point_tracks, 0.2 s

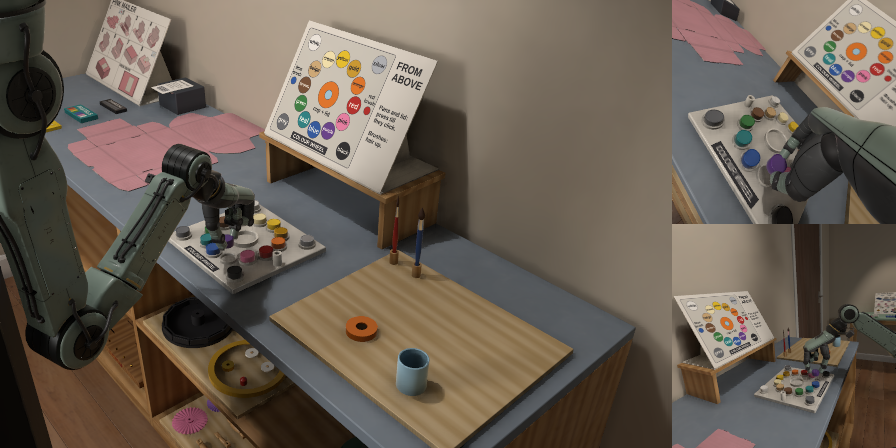R -227 27 1429, 0 84 54, 45 -48 75, 12, tips 20 34 148, 21 77 150, 8 54 76, -13 52 68. Base. Camera 831, 2 -86 -51
0: (222.4, 186.5, 1.365)
1: (223.1, 239.8, 1.417)
2: (231.9, 232.2, 1.442)
3: (0.020, 0.034, 0.148)
4: (0.021, 0.077, 0.150)
5: (0.008, 0.054, 0.076)
6: (-0.013, 0.052, 0.068)
base: (0.000, 0.000, 0.000)

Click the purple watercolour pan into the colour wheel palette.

0: (222.5, 190.1, 1.367)
1: (224.9, 241.7, 1.424)
2: (230.3, 237.0, 1.439)
3: (0.021, 0.049, 0.144)
4: (0.023, 0.063, 0.146)
